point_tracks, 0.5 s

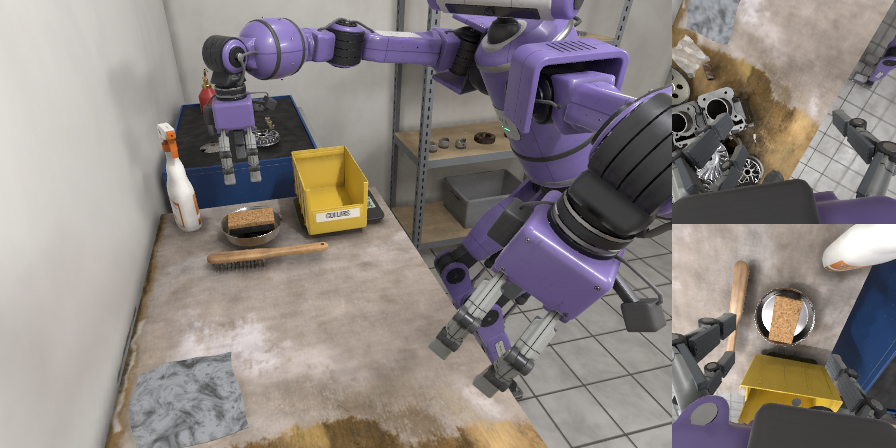R -213 -124 986, 3 85 53, -21 -51 83, 128. L 167 116 484, -27 67 69, 60 -44 66, 128. Camera 592, -3 -85 -53
0: (233.8, 116.9, 0.923)
1: (242.5, 182.4, 0.925)
2: (240.8, 156.1, 1.048)
10: (549.4, 261.4, 0.402)
11: (506.4, 290.8, 0.534)
12: (456.4, 371.0, 0.435)

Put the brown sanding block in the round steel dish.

done
